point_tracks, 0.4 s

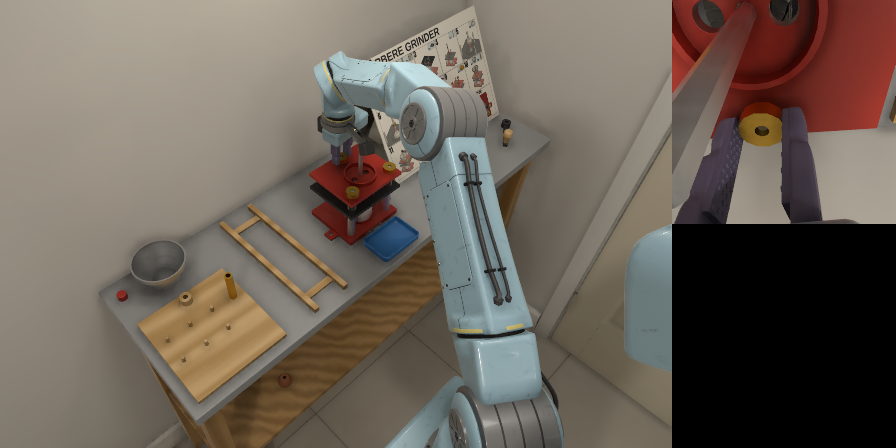R 4 -143 1144, 0 67 74, -64 57 -52, 27. Base. Camera 1705, 0 -67 -74
0: (337.1, 110.4, 1.055)
1: (343.5, 151.2, 1.156)
2: (329.7, 162.2, 1.132)
base: (0.000, 0.000, 0.000)

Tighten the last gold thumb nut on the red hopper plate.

0: (334.6, 107.2, 1.062)
1: (339.1, 153.3, 1.151)
2: (329.8, 153.3, 1.151)
